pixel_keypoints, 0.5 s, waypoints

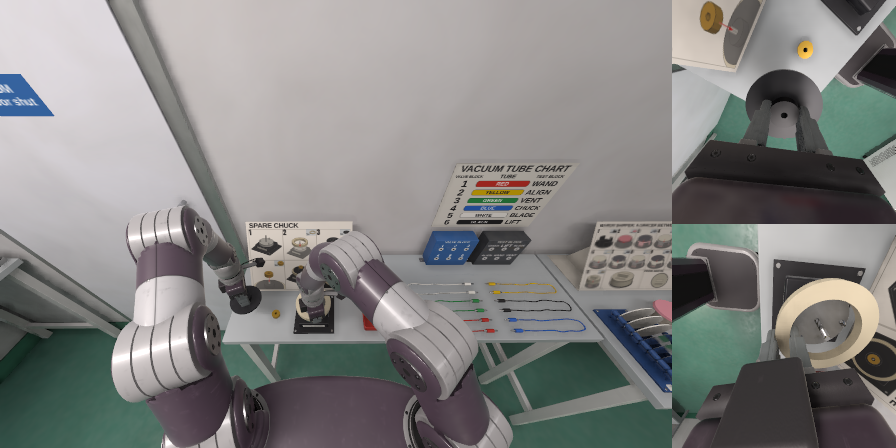R -68 318 776, 1 73 69, -27 -66 70, 19. L -316 251 771, 0 73 69, 39 63 -67, 37. Base. Camera 1713, 0 -73 -69

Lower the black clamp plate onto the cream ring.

R477616527481645534479636517 L397578498408611514408604483 B500500500
